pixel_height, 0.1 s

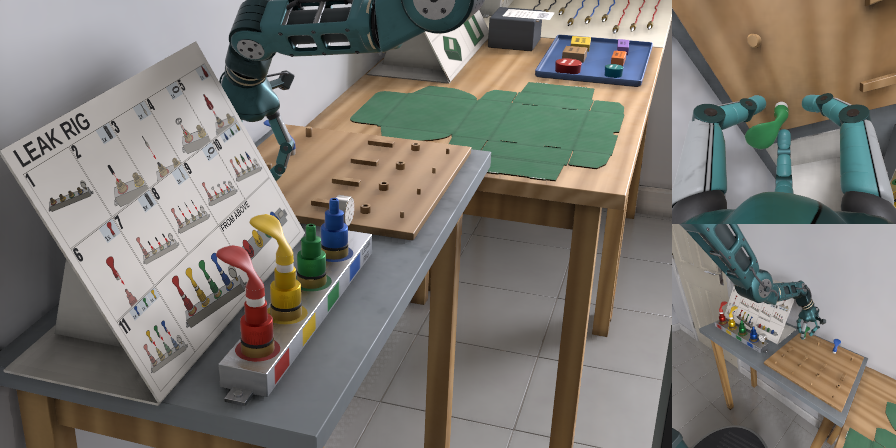R -133 570 1371, 0 100 0, 38 0 -92, 50, tips 0 -33 152, 29 17 153, -29 17 152. Base. Camera 605, 0 43 90, 100 0 0

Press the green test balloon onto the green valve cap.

R247173032500500500491t500504500i495497500m504498500 B500500500
